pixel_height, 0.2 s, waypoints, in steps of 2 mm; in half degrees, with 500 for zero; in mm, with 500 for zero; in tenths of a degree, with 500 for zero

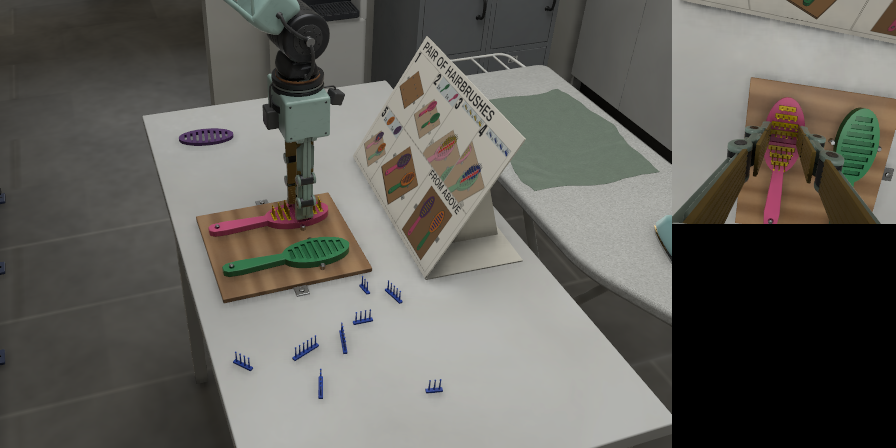R -59 847 1203, 0 100 0, 33 0 -94, 41. Base. Camera 1779, 1 60 80, 100 -1 0

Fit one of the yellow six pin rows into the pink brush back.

R299199465500500500516 B500501500
